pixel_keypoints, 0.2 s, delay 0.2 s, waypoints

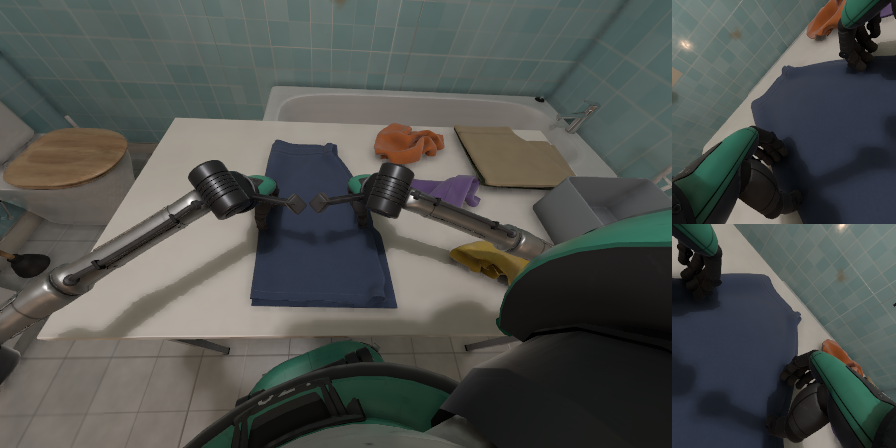R 52 -28 552, 4 53 85, -16 -83 53, 52, tips 15 13 124, 21 80 125, 4 80 125, -13 81 122, -27 83 109. L -158 -23 538, -13 55 83, -11 82 -56, 52, tips 15 -13 124, 21 -80 125, 4 -80 125, -13 -81 122, -28 -83 109. Base. Head -20 49. Camera 468, 5 -55 -83

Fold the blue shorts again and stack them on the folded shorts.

R523431513524504506517464513t500500500i500501500m500500500r500500500l500501500 L425432512427507506436466513t500500500i500500500m500499499r500500500l500500500 B501500500 E497499
